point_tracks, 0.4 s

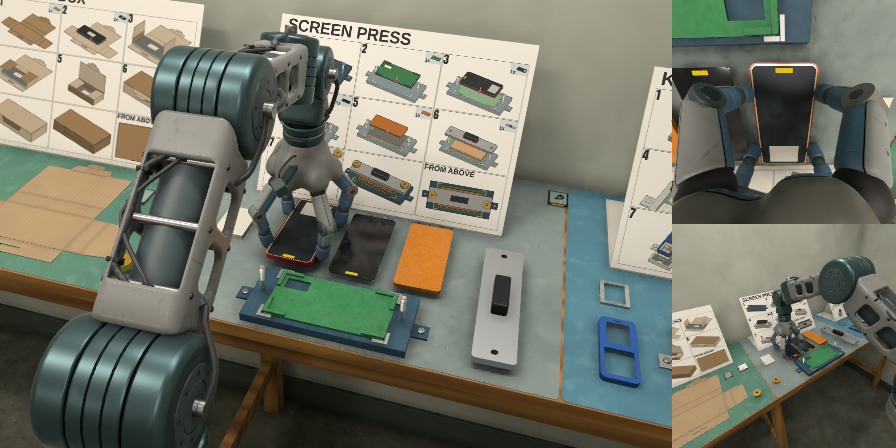R -49 5 1029, -2 80 60, -46 -54 71, 104, tips 0 -61 157, 62 0 157, 0 61 157, -62 0 157. Camera 647, 2 -80 -60
0: (303.2, 160.3, 0.958)
1: (321.3, 248.6, 0.986)
2: (287.7, 205.5, 1.073)
3: (0.000, -0.061, 0.157)
4: (0.062, 0.000, 0.157)
5: (0.000, 0.061, 0.157)
6: (-0.062, 0.000, 0.157)

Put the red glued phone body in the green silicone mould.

0: (303.1, 155.4, 0.953)
1: (319.1, 241.4, 0.986)
2: (289.5, 203.7, 1.063)
3: (0.000, -0.047, 0.156)
4: (0.038, 0.000, 0.154)
5: (0.000, 0.037, 0.154)
6: (-0.038, 0.000, 0.154)
